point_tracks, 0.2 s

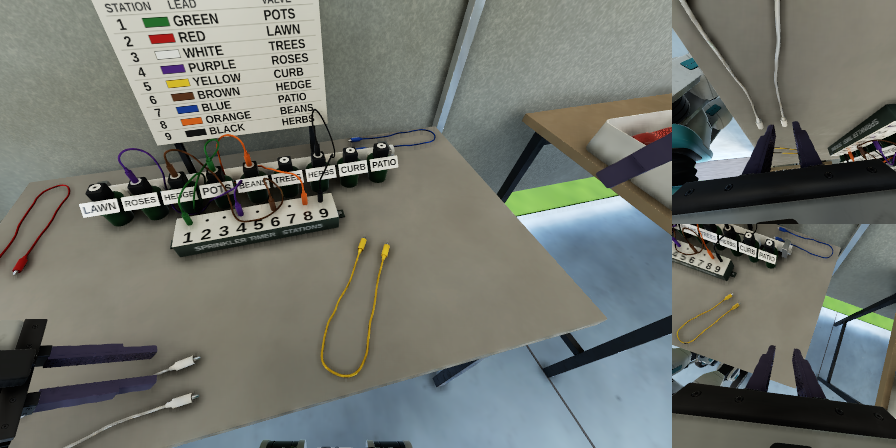R 368 -68 350, -15 37 92, 90 -33 28, 32. L -282 212 404, 65 25 71, -37 -71 60, 32. Base. Head 0 50. Camera 492, 0 -64 -76
0: (775.1, 94.9, 0.240)
1: (609.9, 175.5, 0.343)
2: (634.9, 164.4, 0.357)
10: (25.5, 378.8, 0.319)
11: (144.8, 349.0, 0.420)
12: (143.3, 385.3, 0.389)
base: (0.000, 0.000, 0.000)
head: (0.002, 0.870)

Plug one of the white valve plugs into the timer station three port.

0: (775.2, 94.8, 0.240)
1: (609.9, 175.4, 0.343)
2: (634.9, 164.3, 0.357)
10: (36.8, 376.9, 0.325)
11: (151.6, 349.4, 0.425)
12: (150.7, 382.3, 0.396)
head: (0.005, 0.868)
